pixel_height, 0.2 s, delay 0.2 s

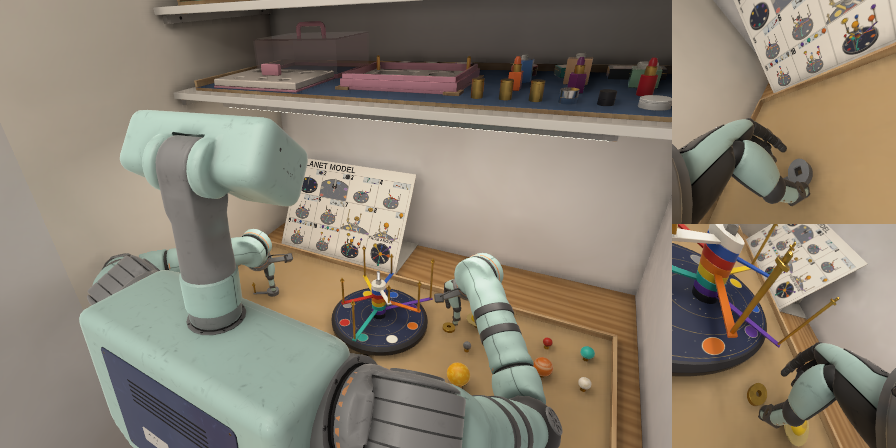R 237 676 779, 0 100 0, -4 0 100, 30, tips 13 10 104, 13 69 105, 5 36 63. L -218 690 955, 11 99 2, 20 0 -98, 32, tips 13 -9 104, 12 -70 105, 6 -36 62. Base. Camera 737, -3 48 88, 100 6 0

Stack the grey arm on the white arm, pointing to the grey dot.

R451311061500500500499t500500500i500500499m500500500 L271282043500499500500t499501500i500500500m500500500 B500500500
